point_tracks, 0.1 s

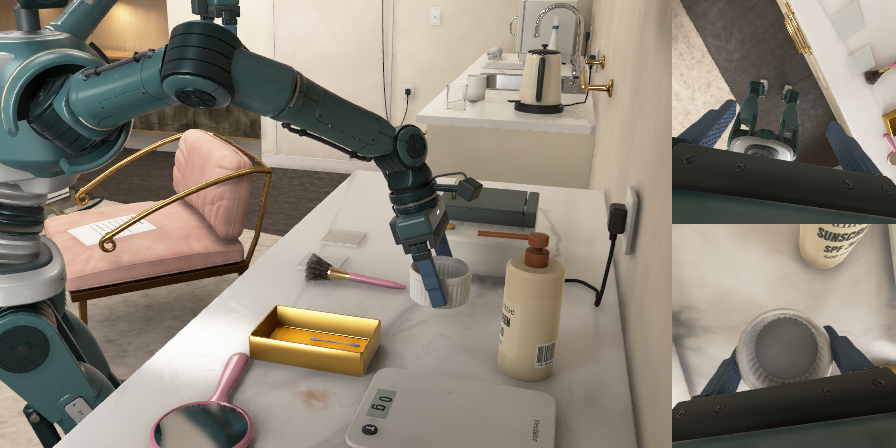R 156 87 1045, 33 92 22, -30 32 -90, 89. L -217 -312 1346, 0 94 33, 46 30 -83, 110. Camera 1410, 0 -94 -33
0: (417.6, 206.5, 1.019)
1: (448.3, 268.9, 1.094)
2: (436.1, 298.6, 0.996)
10: (215.6, -11.9, 1.306)
11: (230.9, 59.4, 1.292)
12: (207.9, 52.3, 1.400)

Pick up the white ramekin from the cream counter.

0: (404.5, 199.4, 1.010)
1: (435.6, 264.2, 1.081)
2: (423.2, 290.7, 0.992)
10: (215.3, -12.0, 1.306)
11: (230.7, 59.3, 1.292)
12: (207.7, 52.2, 1.400)
